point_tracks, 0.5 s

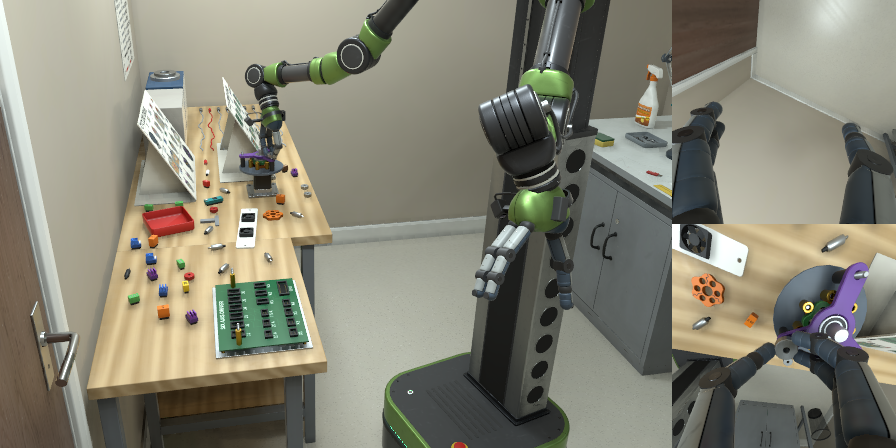R -202 -225 2080, -3 87 49, -51 -43 74, 17, tips 0 -17 145, 12 17 146, -12 17 146. L 260 94 893, -16 99 -3, 87 15 47, 126, tips 0 75 145, 12 -74 147, -12 -74 147. Base. Camera 1654, 1 -90 -43
0: (270.3, 115.6, 2.021)
1: (273.4, 153.8, 2.066)
2: (268.3, 149.7, 2.093)
3: (0.000, -0.017, 0.145)
4: (0.012, 0.017, 0.146)
5: (-0.012, 0.017, 0.146)
10: (539.8, 205.2, 0.897)
11: (564.9, 298.0, 0.927)
12: (485.4, 286.7, 0.859)
13: (0.000, 0.075, 0.145)
14: (0.012, -0.074, 0.147)
15: (-0.012, -0.074, 0.147)
base: (0.000, 0.000, 0.000)

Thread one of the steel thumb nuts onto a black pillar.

0: (268.6, 116.0, 2.019)
1: (270.4, 153.5, 2.070)
2: (270.7, 150.7, 2.089)
3: (0.000, -0.010, 0.143)
4: (0.012, 0.011, 0.144)
5: (-0.012, 0.009, 0.143)
10: (539.9, 205.1, 0.897)
11: (565.1, 297.8, 0.927)
12: (485.5, 286.5, 0.859)
